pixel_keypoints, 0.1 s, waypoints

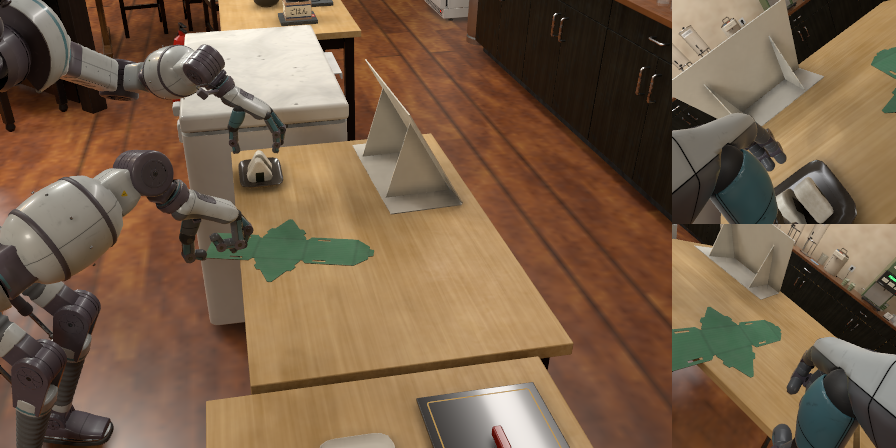R -232 65 1404, 3 85 52, 92 -22 31, 26, tips 24 26 133, 25 91 135, 8 54 93. L -216 -209 1913, 2 86 52, -100 5 -4, 84, tips 21 -5 153, 30 -110 154, 6 -110 154. Base. Camera 1674, -3 -85 -52

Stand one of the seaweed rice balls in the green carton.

R376469500372551500392544499t500501500i500499501m500500500 L416331499402395497438391502t500500500i500500500m500500500 B500501500
